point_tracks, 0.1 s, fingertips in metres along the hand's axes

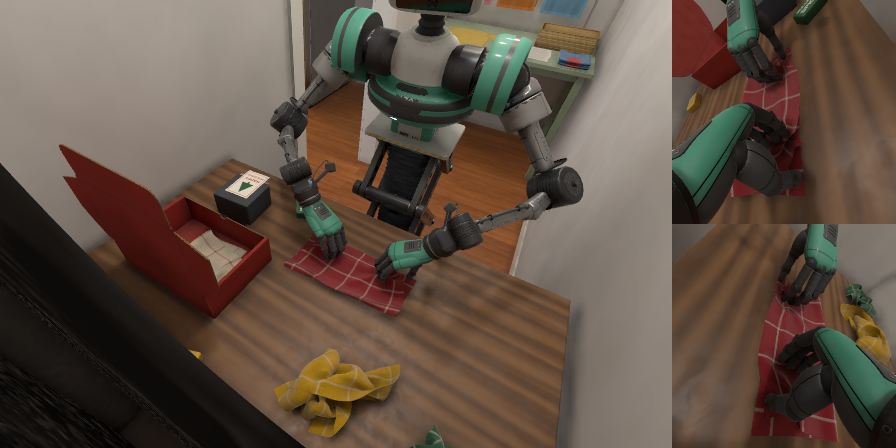R -17 57 908, -2 73 68, 71 49 -50, 46, tips 15 16 124, 21 78 126, 4 75 126, -13 76 123, -29 78 111. L 155 123 849, -7 71 70, 97 20 -11, 48, tips 15 -15 125, 21 -77 127, 4 -80 127, -13 -76 123, -28 -81 110. Base. Camera 694, 4 -71 -70
0: (329.0, 210.5, 0.826)
1: (320.3, 237.6, 0.924)
2: (337.3, 250.3, 0.891)
3 thumb: (0.015, 0.016, 0.124)
4 index: (0.021, 0.078, 0.126)
5 middle: (0.004, 0.075, 0.126)
6 ring: (-0.013, 0.076, 0.123)
7 little: (-0.029, 0.078, 0.111)
10: (406.2, 239.4, 0.765)
11: (409.3, 274.3, 0.846)
12: (382.6, 268.6, 0.853)
13 thumb: (0.015, -0.015, 0.125)
14 index: (0.021, -0.077, 0.127)
15 middle: (0.004, -0.080, 0.127)
16 ring: (-0.013, -0.076, 0.123)
17 little: (-0.028, -0.081, 0.110)
base: (0.000, 0.000, 0.000)

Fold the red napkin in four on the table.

0: (326.9, 210.1, 0.828)
1: (316.4, 235.6, 0.931)
2: (337.6, 251.5, 0.889)
3 thumb: (0.015, 0.004, 0.122)
4 index: (0.021, 0.082, 0.125)
5 middle: (0.004, 0.082, 0.125)
6 ring: (-0.012, 0.081, 0.121)
7 little: (-0.027, 0.084, 0.109)
10: (408.5, 240.7, 0.763)
11: (413.2, 275.9, 0.843)
12: (382.9, 269.4, 0.851)
13 thumb: (0.015, -0.012, 0.124)
14 index: (0.020, -0.085, 0.123)
15 middle: (0.004, -0.082, 0.125)
16 ring: (-0.012, -0.081, 0.122)
17 little: (-0.027, -0.083, 0.109)
